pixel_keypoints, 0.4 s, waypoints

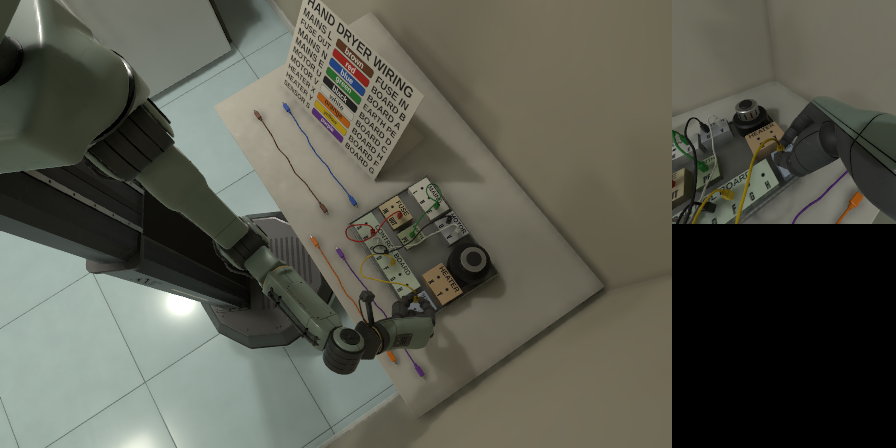R 186 181 1051, 22 -36 91, 95 30 -11, 0, tips 19 45 148, 22 69 150, 8 54 76, -13 51 68. Base. Camera 2045, -8 -28 -96

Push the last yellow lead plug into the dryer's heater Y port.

R604641507605593501613597499t506532486i506469485m500500500r500501499 B500500500
